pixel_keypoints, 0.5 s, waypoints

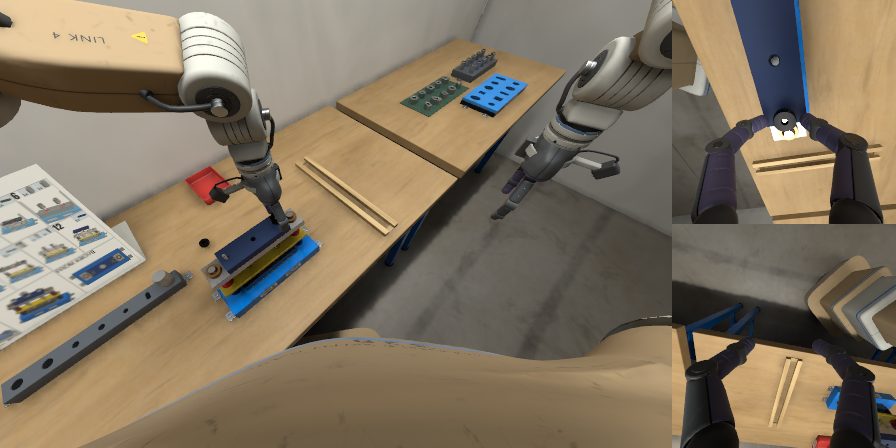R 346 -49 465, 0 55 83, -59 67 -45, 68, tips 0 -43 146, 0 42 147. L -135 -16 503, 0 55 83, -59 -67 45, 36, tips 0 27 146, 0 -26 146. Base. Head -9 56. Camera 597, 0 -55 -83

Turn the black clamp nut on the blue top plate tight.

R710394500670446497659482503t500499500i500500500 L425431499425490469453486529t500499500i500500500 B500500500
